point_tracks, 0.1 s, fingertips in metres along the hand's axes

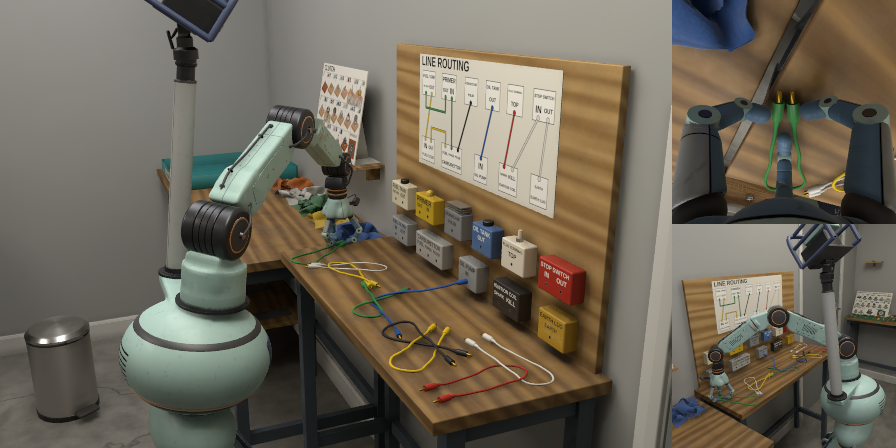R 9 61 2195, 3 95 30, 35 27 -90, 35, tips 0 -25 132, 26 13 133, -20 12 132. Base. Camera 714, -2 -96 -29
0: (336.7, 205.3, 2.159)
1: (334.7, 240.1, 2.220)
2: (341.0, 245.4, 2.170)
3 thumb: (0.000, -0.025, 0.132)
4 index: (0.026, 0.013, 0.133)
5 middle: (-0.020, 0.012, 0.132)
base: (0.000, 0.000, 0.000)

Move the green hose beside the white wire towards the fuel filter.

0: (336.7, 203.4, 2.157)
1: (334.7, 238.3, 2.218)
2: (340.9, 243.5, 2.169)
3 thumb: (0.000, -0.024, 0.132)
4 index: (0.023, 0.012, 0.133)
5 middle: (-0.020, 0.013, 0.132)
